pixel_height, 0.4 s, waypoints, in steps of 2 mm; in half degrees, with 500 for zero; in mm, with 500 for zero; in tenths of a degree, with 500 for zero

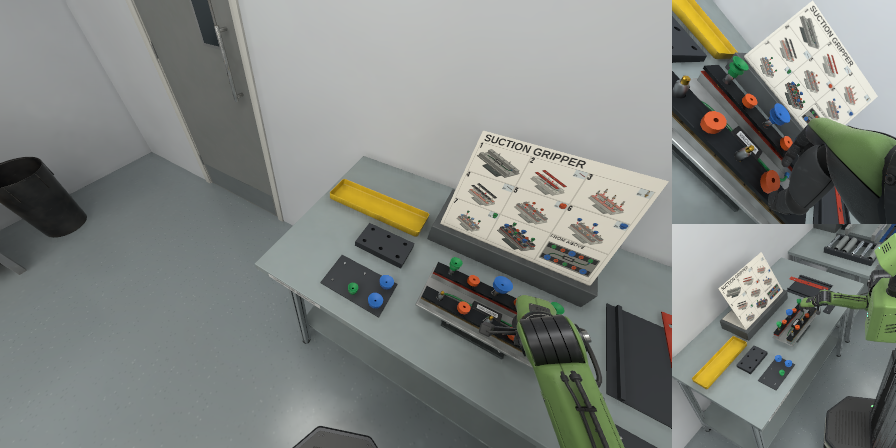R 406 610 234, 25 97 -6, 47 -7 88, 22, tips 15 21 125, 15 73 125, 6 43 74, -10 40 66. Base. Camera 1597, 0 74 67, 100 0 0

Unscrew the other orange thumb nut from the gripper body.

R525324506512547519499t500500500i500500500m500500500r500500500 B500500500
